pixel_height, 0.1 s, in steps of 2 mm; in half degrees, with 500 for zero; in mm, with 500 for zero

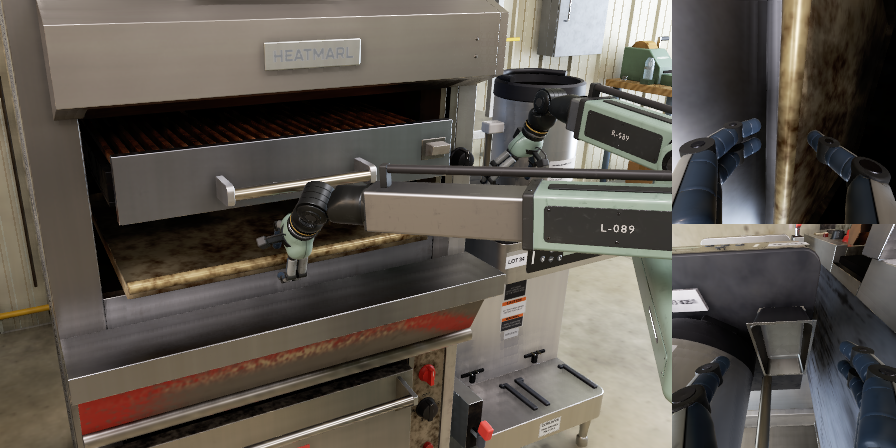R 447 491 1630, -22 88 42, -89 0 -46, 120, tips 0 -69 146, 12 68 147, -12 68 147. L -109 543 1229, -31 71 63, -32 -70 63, 50, tips 0 34 146, 12 -33 147, -12 -33 147. Camera 1471, 0 36 93, 100 0 0

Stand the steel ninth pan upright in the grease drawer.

R507177490500500500501t500500500i500500500m500500500 L280260459500500500492t500494499i500505500m500505500
